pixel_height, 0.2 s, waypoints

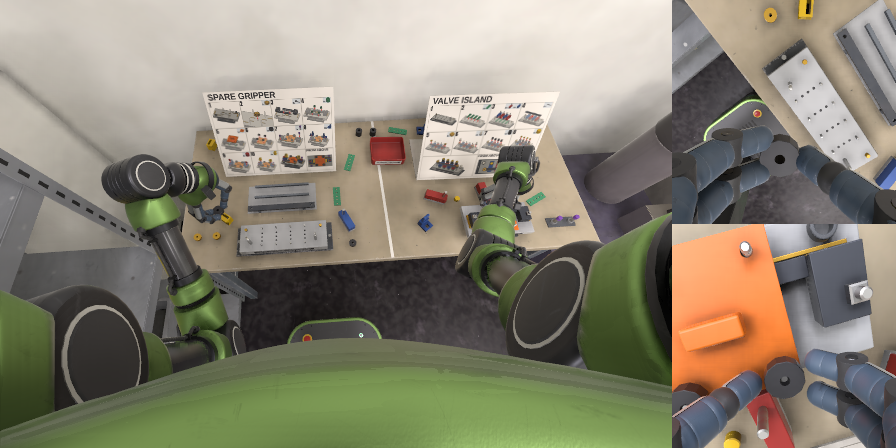R 517 872 451, -11 99 0, -99 -11 10, 27, tips 0 -23 145, 12 22 146, -12 22 146. L -287 643 316, 0 100 0, 60 0 80, 14, tips 0 16 145, 12 -15 147, -12 -15 146. Base. Head -4 67. Camera 965, 0 92 39, 100 0 0

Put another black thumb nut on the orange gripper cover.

R490201093501432500499t500500500i500500500m500500500 L217208322500500500486t500489496i500512495m500508497 B501500500
